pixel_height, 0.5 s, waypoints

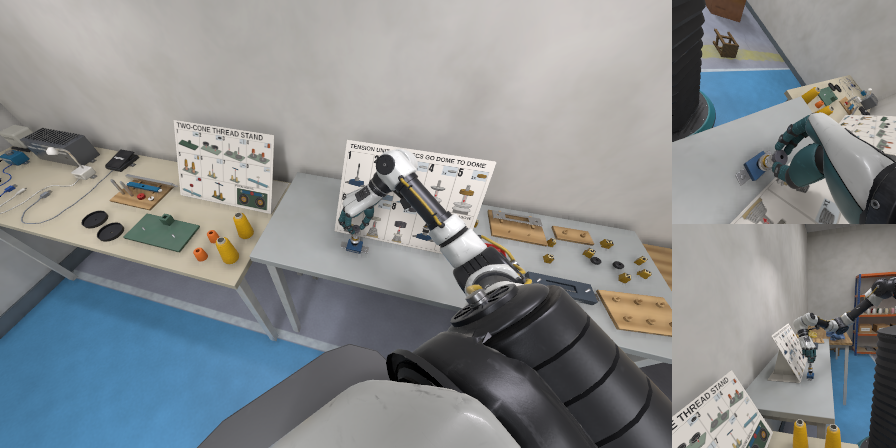R 60 582 471, 0 100 0, -97 0 -24, 17, tips 15 30 124, 24 61 126, 5 63 125, -10 43 56, -22 42 51. Base. Head -32 50. Camera 688, 0 77 64, 100 0 0

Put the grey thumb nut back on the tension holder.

R356227104500500500485t501517495i498490496m501492497r500500500l501499501 B500500500
